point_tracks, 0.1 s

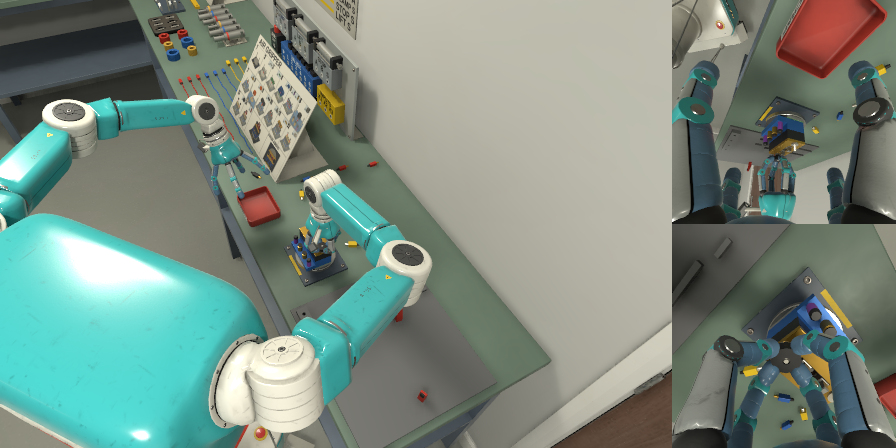R -34 57 1179, -3 64 77, -50 -68 54, 18, tips 0 -15 121, 17 0 122, 0 17 122, -14 0 121. L -255 -115 1231, 34 76 55, -15 -53 83, 126, tips 0 73 123, 73 0 123, 0 -73 123, -73 0 123. Base. Camera 1057, 3 -63 -77
0: (322.4, 214.7, 1.087)
1: (325.7, 250.3, 1.169)
2: (318.4, 239.8, 1.190)
3: (0.000, -0.015, 0.121)
4: (0.017, 0.000, 0.122)
5: (0.000, 0.017, 0.122)
6: (-0.014, 0.000, 0.121)
10: (219.0, 142.0, 1.165)
11: (241.0, 168.6, 1.292)
12: (239.9, 193.3, 1.170)
13: (0.000, 0.073, 0.123)
14: (0.073, 0.000, 0.123)
15: (0.000, -0.073, 0.123)
16: (-0.073, 0.000, 0.123)
base: (0.000, 0.000, 0.000)

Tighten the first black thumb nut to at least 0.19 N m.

0: (321.3, 214.1, 1.087)
1: (323.2, 247.6, 1.173)
2: (318.8, 241.1, 1.186)
3: (0.000, -0.002, 0.114)
4: (-0.003, 0.000, 0.109)
5: (0.000, -0.003, 0.109)
6: (0.003, 0.000, 0.110)
10: (218.9, 141.9, 1.166)
11: (240.9, 168.6, 1.292)
12: (239.7, 193.2, 1.171)
